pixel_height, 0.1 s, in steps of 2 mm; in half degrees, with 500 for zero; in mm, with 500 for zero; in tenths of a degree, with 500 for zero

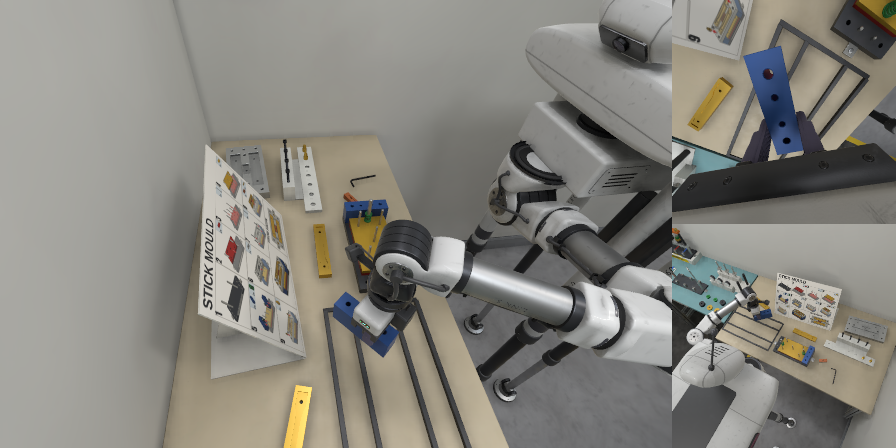R 100 551 251, -1 100 -1, 65 1 76, 35. Base. Camera 1564, 4 74 67, 100 -5 0

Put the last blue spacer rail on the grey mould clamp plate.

R382313509500544499465 B500500500
